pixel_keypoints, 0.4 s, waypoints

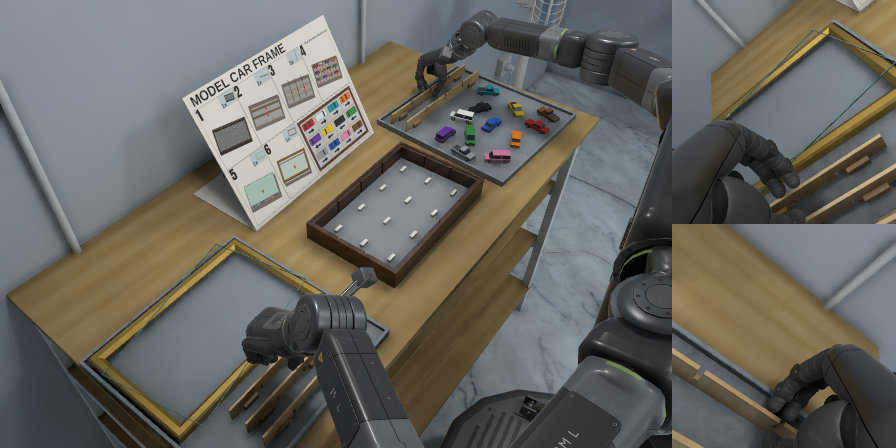R 246 -350 1528, 2 71 71, -74 -47 49, 16, tips 15 31 124, 24 62 126, 6 63 125, -10 40 66, -22 39 60. L -79 203 893, 2 70 71, 80 42 -44, 16, tips 15 -31 124, 23 -62 126, 6 -62 125, -10 -40 66, -22 -39 59. Base. Camera 868, -1 -71 -71

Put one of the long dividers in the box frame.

R597236499596301502589296498t500505500i500494500m500495500l501500500 L441626500459707499438686501t500500500i501500500m500500500r500500499l500500500 B500500500
